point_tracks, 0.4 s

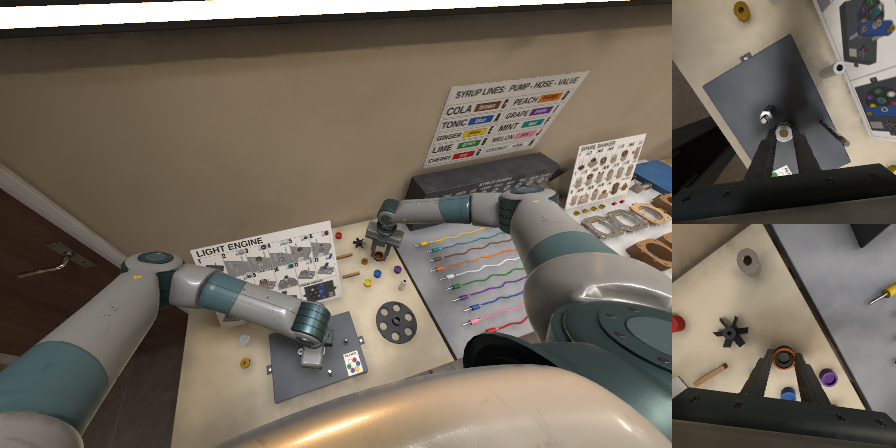R 177 130 927, 0 65 76, 91 31 -27, 39. L -51 372 664, 1 64 76, 7 -76 64, 28. Base. Camera 810, 0 -65 -76
0: (382.5, 236.9, 0.836)
1: (371.0, 251.9, 0.935)
2: (384.8, 256.9, 0.919)
10: (314.7, 338.2, 0.573)
11: (318.7, 339.4, 0.680)
12: (316.7, 357.7, 0.649)
base: (0.000, 0.000, 0.000)

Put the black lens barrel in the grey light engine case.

0: (382.6, 235.7, 0.829)
1: (372.2, 251.3, 0.927)
2: (383.7, 255.4, 0.914)
10: (314.6, 337.9, 0.573)
11: (318.8, 336.6, 0.685)
12: (316.3, 360.6, 0.644)
